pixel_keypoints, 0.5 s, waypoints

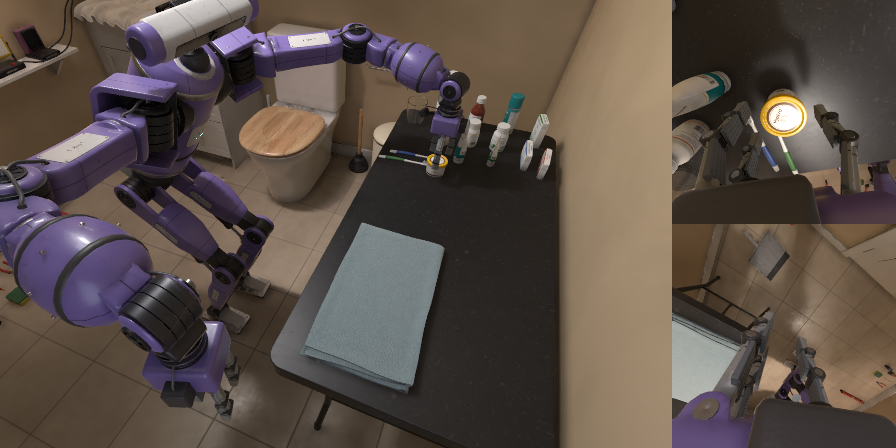R -199 273 615, 1 69 72, -100 -2 3, 40. L 346 -226 1277, 0 69 72, -38 67 -64, 88. Camera 833, 0 -69 -72

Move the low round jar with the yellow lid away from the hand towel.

R357701500 L607362515597416524602399504
